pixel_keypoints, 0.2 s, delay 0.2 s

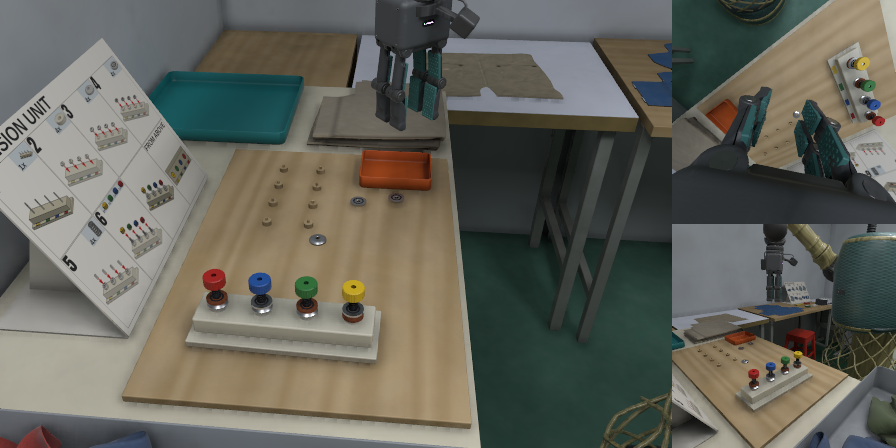R 94 -156 838, 1 81 58, -82 34 -46, 42. Base. Camera 1426, 0 -81 -58

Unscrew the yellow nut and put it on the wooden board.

R554284456573415446524419473 B500500500
